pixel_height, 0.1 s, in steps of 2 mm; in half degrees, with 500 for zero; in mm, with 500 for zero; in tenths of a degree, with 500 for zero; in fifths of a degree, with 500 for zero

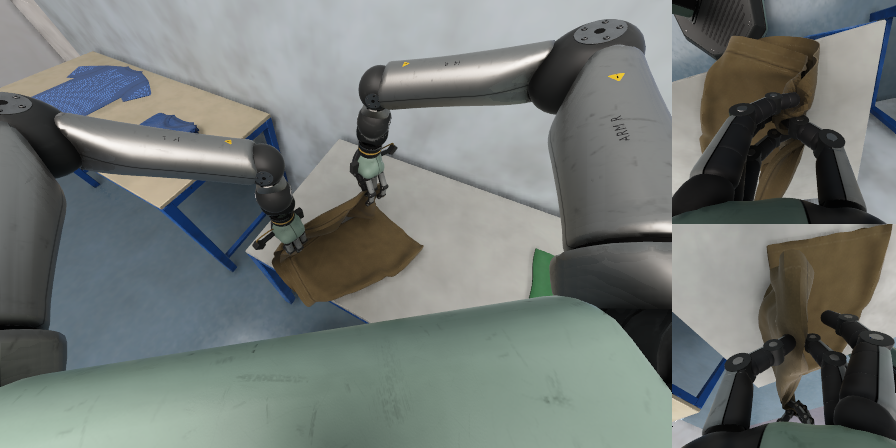R 87 541 468, 0 100 1, 58 1 -81, 0, tips 0 4 137, 23 49 147, 0 17 150, -23 49 147. L -128 603 303, 1 100 1, -67 0 74, 0, tips 0 3 143, 23 7 140, 0 -13 149, -23 9 142. Base. Head -8 58. Camera 1565, 0 85 53, 100 0 0

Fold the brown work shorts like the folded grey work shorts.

R368192509500500500500t500514490i500501500m500471487r500500500 L295246480500501500501t500477484i500502499m500524490r500506496
